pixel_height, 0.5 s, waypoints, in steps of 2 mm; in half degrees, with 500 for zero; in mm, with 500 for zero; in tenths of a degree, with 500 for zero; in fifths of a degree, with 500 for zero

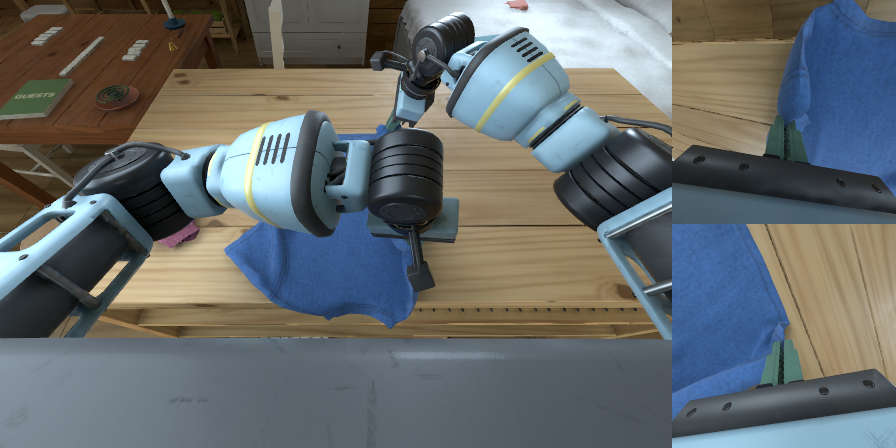R 133 384 521, -17 93 33, 17 -30 94, 4. L 135 379 206, 33 93 19, -93 28 25, 4. Base. Head 0 58. Camera 1266, 0 85 53, 100 0 0

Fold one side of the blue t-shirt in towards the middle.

R384123440508472481498 L401238443487487487497 B500500500
